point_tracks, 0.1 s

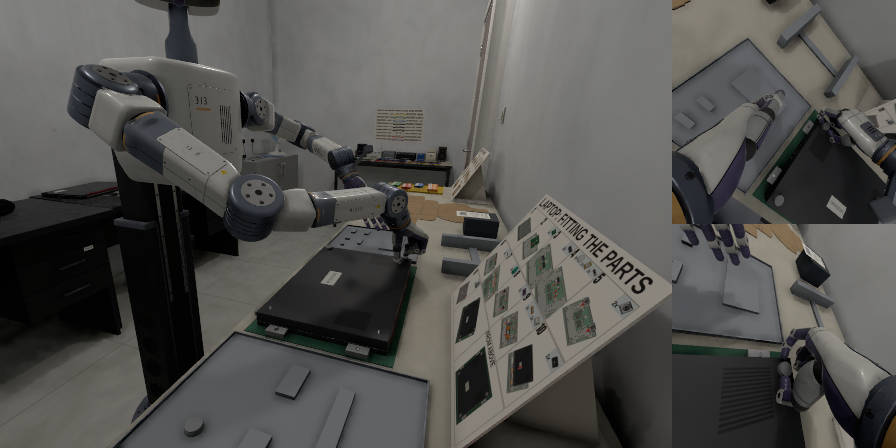R 188 103 900, -1 95 32, 75 -20 63, 13, tips 11 28 107, 25 66 109, 6 45 70, -10 42 62, -21 40 56. L 98 -30 1003, 0 74 -67, -68 -49 -54, 30, tips 56 -104 74, 27 -143 97, 4 -154 102, -18 -145 97, -40 -123 85. Base. Camera 380, 3 -95 -30
0: (406.5, 218.9, 0.862)
1: (399.3, 261.9, 0.890)
2: (406.7, 258.7, 0.910)
3: (0.011, 0.028, 0.107)
4: (0.025, 0.066, 0.109)
5: (0.006, 0.045, 0.070)
6: (-0.010, 0.042, 0.062)
7: (-0.021, 0.040, 0.056)
10: (364.6, 187.4, 1.084)
11: (361.7, 209.2, 0.990)
12: (371.8, 217.4, 1.017)
13: (0.056, -0.104, 0.074)
14: (0.027, -0.143, 0.097)
15: (0.004, -0.154, 0.102)
16: (-0.018, -0.145, 0.097)
17: (-0.040, -0.123, 0.085)
base: (0.000, 0.000, 0.000)

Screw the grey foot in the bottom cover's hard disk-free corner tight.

0: (406.6, 219.0, 0.862)
1: (400.0, 261.7, 0.891)
2: (406.1, 259.0, 0.908)
3: (0.005, 0.032, 0.107)
4: (0.030, 0.061, 0.108)
5: (0.006, 0.045, 0.069)
6: (-0.010, 0.042, 0.061)
10: (364.6, 187.4, 1.084)
11: (361.7, 209.2, 0.990)
12: (371.9, 217.4, 1.017)
13: (0.057, -0.104, 0.074)
15: (0.004, -0.153, 0.103)
16: (-0.018, -0.145, 0.098)
17: (-0.040, -0.122, 0.085)
